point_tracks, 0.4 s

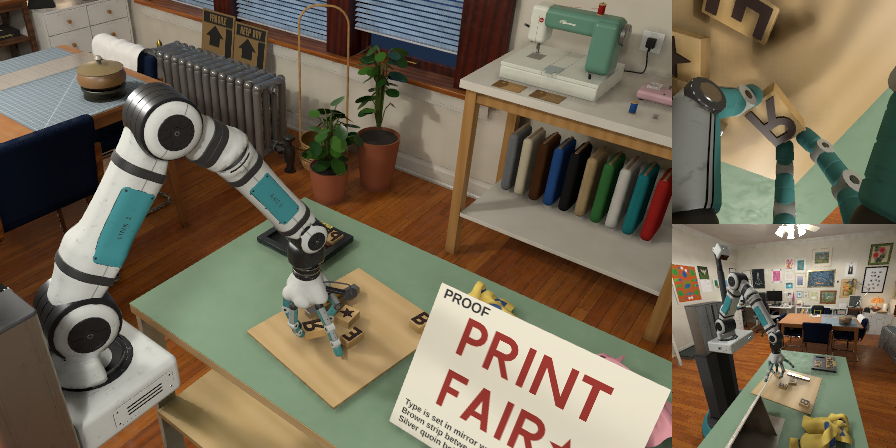R -63 226 1435, -1 83 56, -95 16 -26, 40, tips 0 -43 148, 112 -36 129, 11 17 150, -12 17 149, -110 -36 130. Base. Camera 1044, 1 -83 -56
0: (306.0, 282.5, 1.368)
1: (319.6, 321.7, 1.443)
2: (293.5, 327.1, 1.427)
3: (0.000, -0.043, 0.148)
4: (0.112, -0.036, 0.129)
5: (0.011, 0.017, 0.150)
6: (-0.012, 0.017, 0.149)
7: (-0.110, -0.036, 0.130)
base: (0.000, 0.000, 0.000)

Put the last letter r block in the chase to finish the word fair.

0: (303.7, 258.8, 1.388)
1: (314.6, 301.2, 1.456)
2: (294.3, 301.5, 1.454)
3: (0.000, -0.026, 0.142)
4: (0.111, -0.036, 0.130)
5: (0.008, 0.004, 0.144)
6: (-0.009, 0.005, 0.144)
7: (-0.112, -0.036, 0.129)
